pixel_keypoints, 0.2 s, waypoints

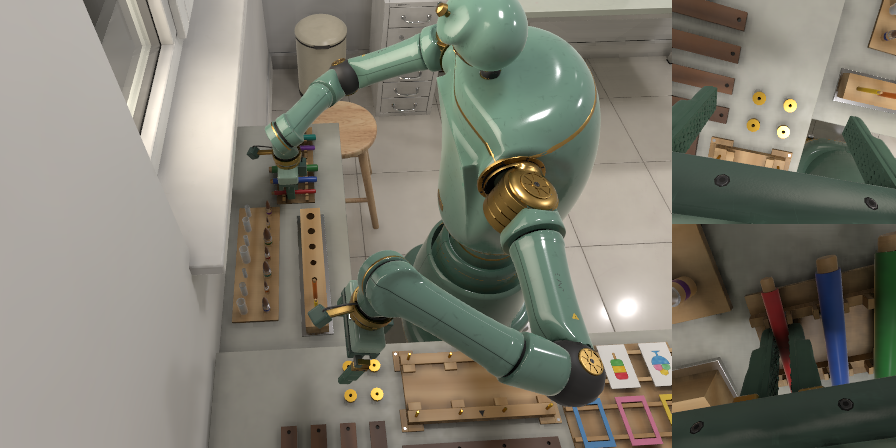R -117 -84 1351, 0 59 81, -5 -81 59, 11. L 12 202 873, -30 58 76, -8 -81 58, 110. Base. Camera 1809, 0 -58 -81

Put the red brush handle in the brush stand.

R451402497455454500455445495 L531629500 B500500500
